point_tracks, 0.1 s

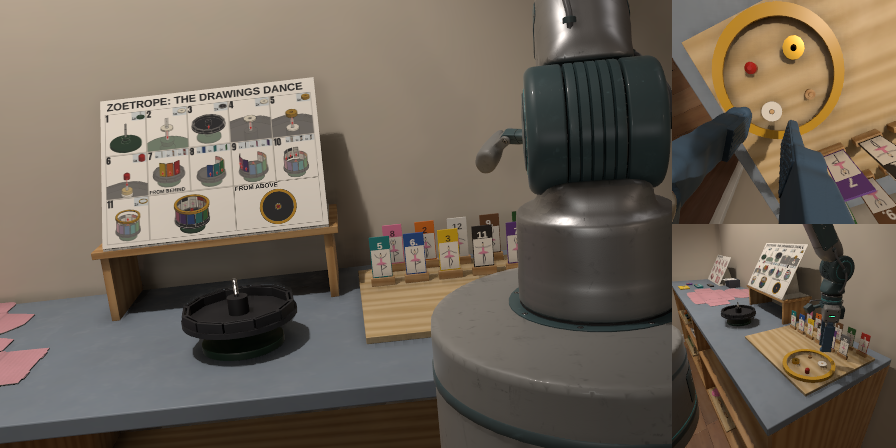R 386 22 1325, 9 96 25, -76 -10 64, 36. Base. Camera 1213, -11 -97 -23
0: (556.5, 167.6, 1.295)
1: (573.1, 237.4, 1.307)
2: (542.4, 233.9, 1.343)
base: (0.000, 0.000, 0.000)

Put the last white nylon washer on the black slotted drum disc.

0: (556.8, 179.6, 1.301)
1: (573.0, 249.0, 1.312)
2: (542.9, 245.1, 1.349)
